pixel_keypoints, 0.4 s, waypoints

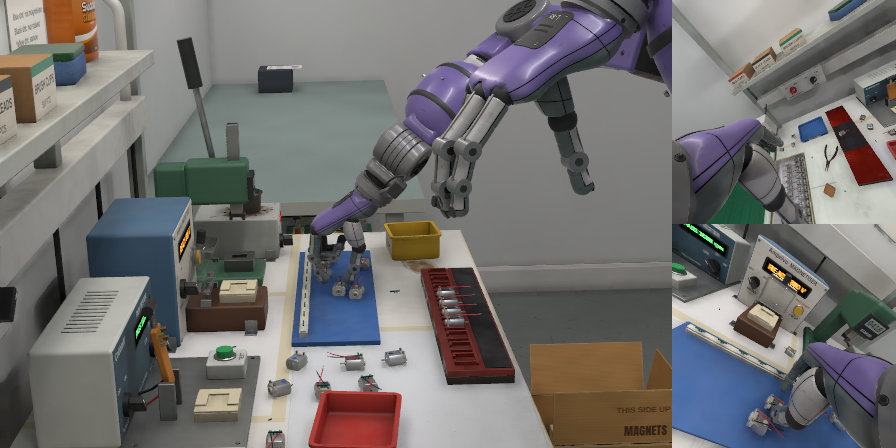R 1 81 1611, 3 96 28, -99 -1 13, 12, tips 15 28 124, 15 66 125, 6 44 75, -10 40 66. L 138 -28 790, 2 96 28, 95 -11 30, 96, tips 15 12 123, 21 -106 124, 4 -106 125, -13 -107 122. Base. Camera 570, -3 -96 -28

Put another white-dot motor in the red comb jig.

R491472503504582502481582503t500500500i500500501m500500500r500499500 L680209500741432500607455500 B500500500
